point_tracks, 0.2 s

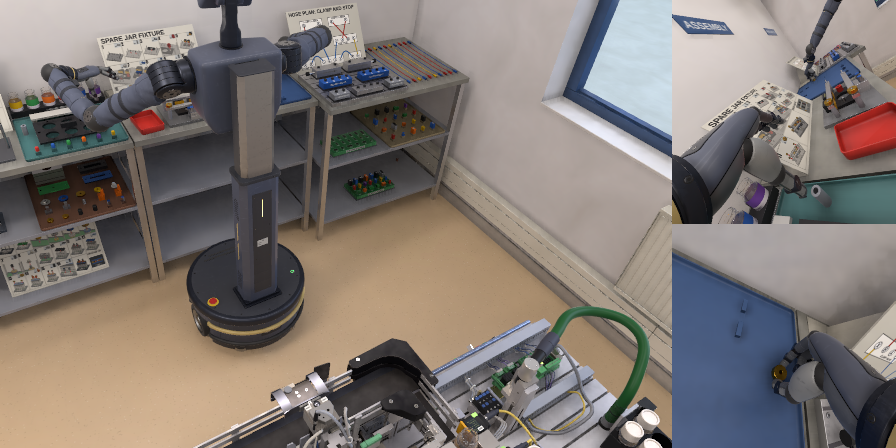R -281 -747 2708, -8 76 65, -17 -65 74, 10, tips 15 29 124, 15 65 125, 7 44 71, -10 40 63, -21 39 57. L -938 -555 2217, 26 42 87, -60 78 -20, 96, tips 15 12 123, 21 -106 124, 4 -106 125, -13 -107 122, -28 -104 102. Base. Camera 1247, 8 -75 -65
0: (278.8, 49.6, 2.630)
1: (278.8, 74.2, 2.697)
2: (278.2, 71.5, 2.719)
3: (0.015, 0.029, 0.124)
4: (0.015, 0.065, 0.125)
5: (0.007, 0.044, 0.071)
6: (-0.010, 0.040, 0.063)
7: (-0.021, 0.039, 0.057)
10: (85.4, 67.1, 2.112)
11: (94.9, 97.2, 2.205)
12: (114.4, 76.5, 2.228)
13: (0.015, 0.012, 0.123)
14: (0.021, -0.106, 0.124)
15: (0.004, -0.106, 0.125)
16: (-0.013, -0.107, 0.122)
17: (-0.028, -0.104, 0.102)
base: (0.000, 0.000, 0.000)

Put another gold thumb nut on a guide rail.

0: (278.8, 49.6, 2.630)
1: (278.7, 73.7, 2.701)
2: (278.3, 71.9, 2.715)
3: (0.016, 0.037, 0.122)
4: (0.017, 0.056, 0.123)
5: (0.007, 0.044, 0.068)
6: (-0.010, 0.040, 0.060)
7: (-0.020, 0.040, 0.054)
10: (85.3, 67.1, 2.112)
11: (94.9, 97.2, 2.205)
12: (114.3, 76.6, 2.228)
